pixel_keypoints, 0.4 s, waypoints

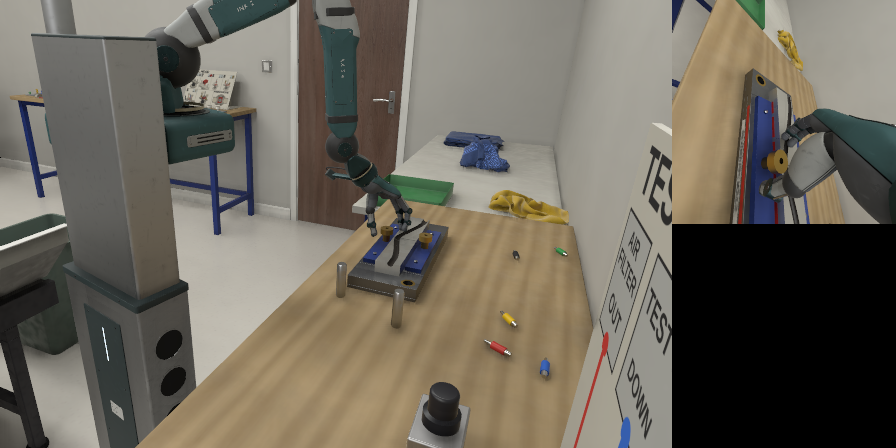R 126 11 1139, 10 99 13, 87 -15 46, 69, tips 15 8 125, 21 93 125, 4 90 125. Base. Camera 490, 4 -93 -36

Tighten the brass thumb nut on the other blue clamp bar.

R546433500539509504560503495t500509500i501482500m500487500
